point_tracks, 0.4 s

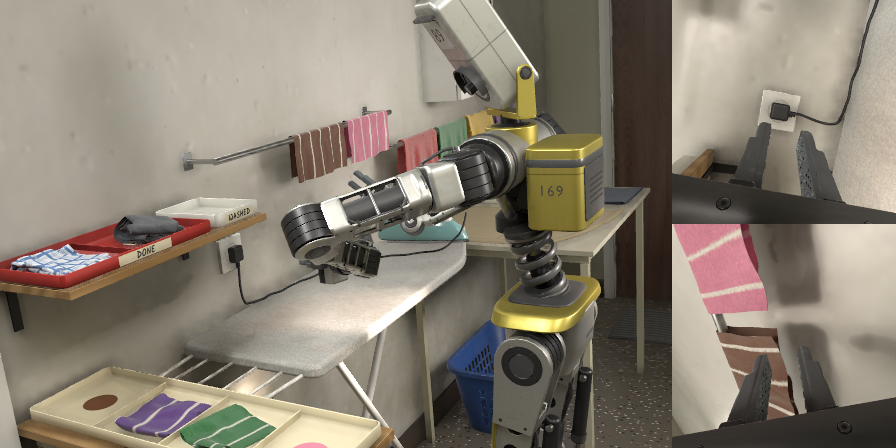R 56 -125 2151, -74 -60 30, -41 76 50, 26. L -74 69 1762, -65 -5 76, 14 97 18, 26. Base. Camera 1513, -10 -97 -24
0: (387.1, 203.8, 2.116)
1: (358.2, 172.1, 2.140)
2: (351.3, 184.9, 2.163)
10: (336.8, 257.2, 1.671)
11: (304.5, 262.6, 1.767)
12: (301.6, 243.4, 1.758)
base: (0.000, 0.000, 0.000)

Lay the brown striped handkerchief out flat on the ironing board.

10: (345.6, 253.2, 1.751)
11: (311.9, 251.0, 1.843)
12: (311.0, 233.0, 1.830)
